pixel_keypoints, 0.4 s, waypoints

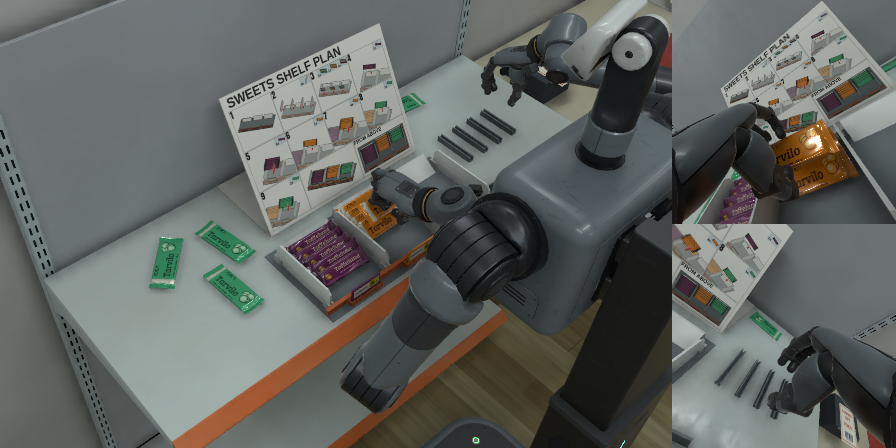R 361 -285 1715, -3 68 73, -66 -56 50, 42, tips 17 17 124, 26 76 125, 6 76 125, -13 40 67. L 96 -41 1574, -32 37 87, 68 74 -6, 24, tips 17 -19 108, 26 -74 109, 6 -45 64, -14 -43 57. Base. Camera 1194, 3 -69 -73

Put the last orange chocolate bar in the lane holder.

R674235500675315499651293501t500500500i501500500m500500500r500500499 L566452517548492517539477517t501491498i499508497m500500500r500500500 B500500500
